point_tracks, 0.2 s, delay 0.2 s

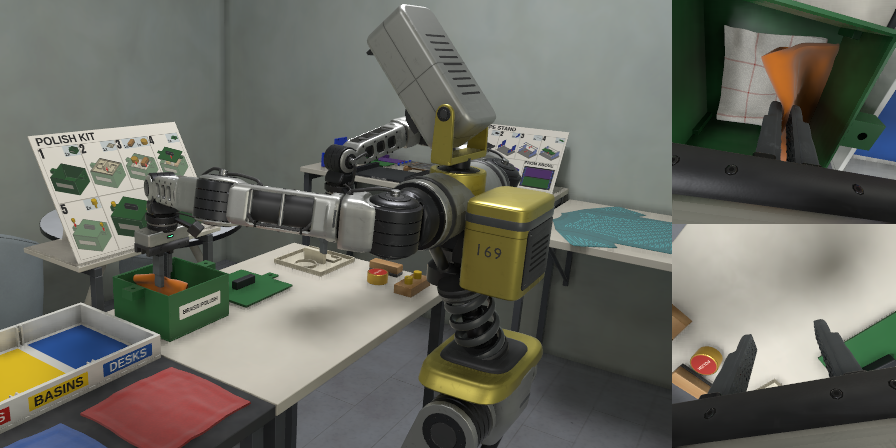R 1 53 1507, -4 96 27, -86 10 -50, 60. L -377 122 1391, -7 95 29, -56 20 -80, 7. Base. Camera 610, 4 -96 -27
0: (337.9, 196.1, 1.475)
1: (349.9, 243.7, 1.527)
2: (320.8, 247.7, 1.487)
10: (161.4, 226.6, 1.356)
11: (156.7, 280.9, 1.380)
12: (166.4, 277.5, 1.402)
base: (0.000, 0.000, 0.000)

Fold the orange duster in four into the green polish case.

10: (168.8, 232.6, 1.377)
11: (164.2, 285.9, 1.401)
12: (173.5, 282.6, 1.422)
